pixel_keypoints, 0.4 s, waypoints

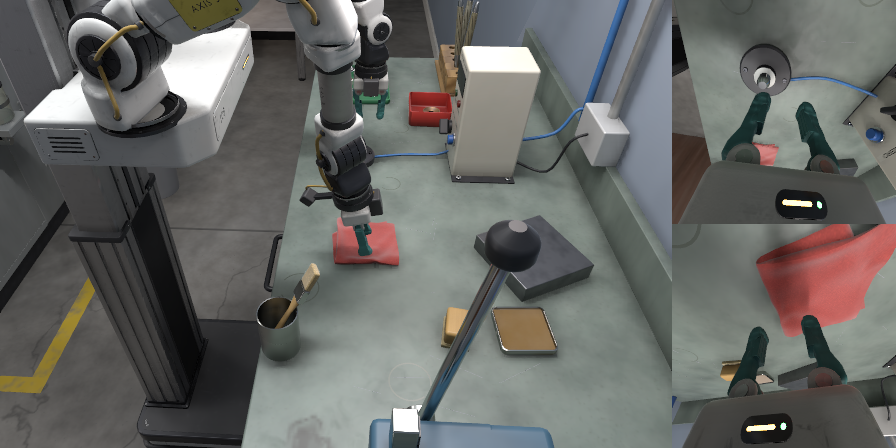R 51 26 933, 22 73 64, 3 -67 75, 38. L 76 -252 1154, 2 74 67, 100 1 -3, 30. Camera 704, -1 -75 -67

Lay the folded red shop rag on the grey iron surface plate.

R516475531528563529528531527 L534256500
